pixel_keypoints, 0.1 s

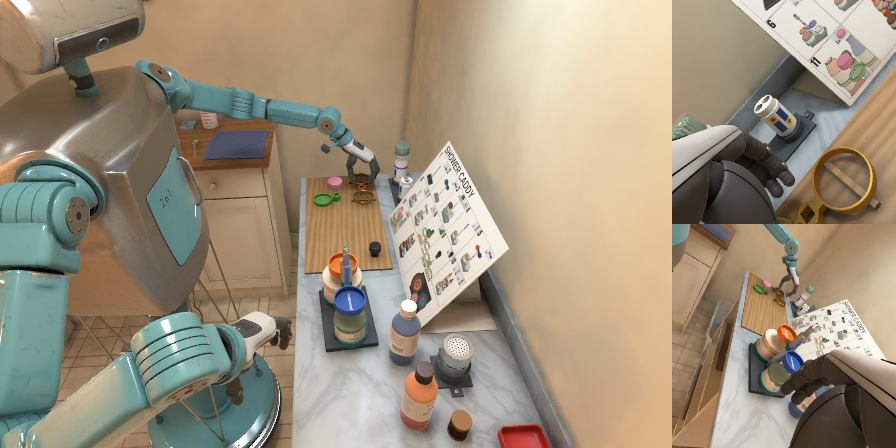R -115 212 581, 3 76 65, 46 -59 67, 85, tips 15 -3 124, 22 97 125, 4 97 125. L 85 -150 1293, 2 76 64, -99 -6 11, 39, tips 15 -20 124, 22 -73 125, 4 -73 125. Base. Camera 787, -3 -76 -65

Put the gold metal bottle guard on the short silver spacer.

R407639500399759497443667502t500500500i500500500m500500500 L525392510518438509531440510t500497500i499503500m500503500 B500500500
